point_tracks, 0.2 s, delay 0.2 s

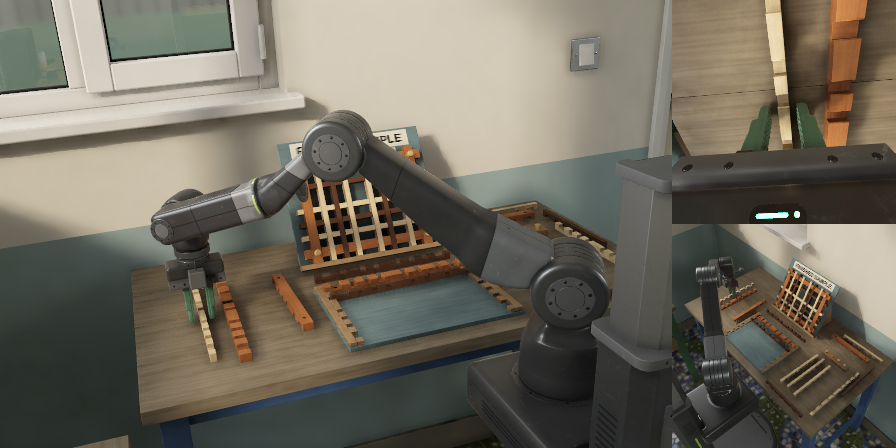R -275 183 1400, 6 93 37, 95 -16 25, 28. Base. Camera 1481, -6 -93 -36
0: (192.7, 259.4, 1.356)
1: (188.9, 314.9, 1.394)
2: (212.5, 310.3, 1.406)
base: (0.000, 0.000, 0.000)

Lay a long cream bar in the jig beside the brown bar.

0: (192.8, 259.4, 1.356)
1: (195.8, 313.6, 1.397)
2: (205.7, 311.6, 1.402)
